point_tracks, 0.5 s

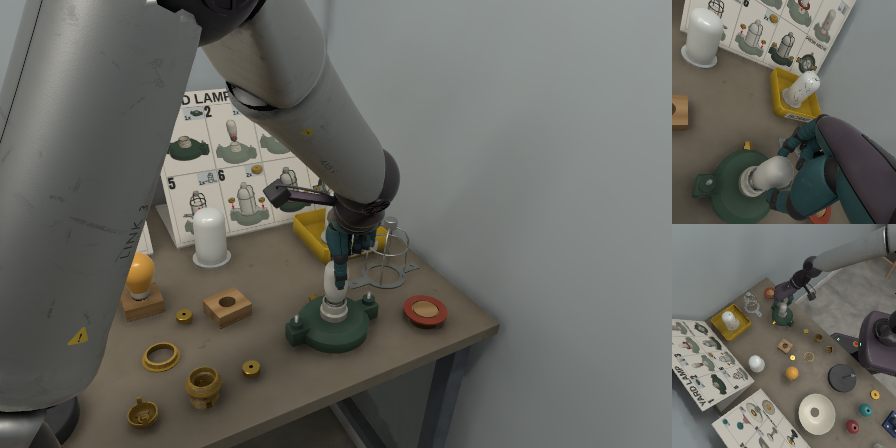R 3 69 758, -6 86 51, -2 -51 86, 24, tips 13 19 124, 18 71 126, 6 45 70, -10 42 62, -21 40 56. Camera 558, 6 -86 -50
0: (342.6, 198.2, 0.697)
1: (337.4, 276.8, 0.739)
2: (336.8, 259.8, 0.777)
3: (0.013, 0.019, 0.124)
4: (0.018, 0.071, 0.126)
5: (0.006, 0.045, 0.070)
6: (-0.010, 0.042, 0.062)
7: (-0.021, 0.040, 0.056)

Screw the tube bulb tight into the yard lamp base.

0: (342.6, 198.3, 0.697)
1: (337.4, 272.1, 0.750)
2: (337.1, 264.4, 0.767)
3: (0.003, 0.036, 0.123)
4: (0.028, 0.054, 0.123)
7: (-0.021, 0.040, 0.055)
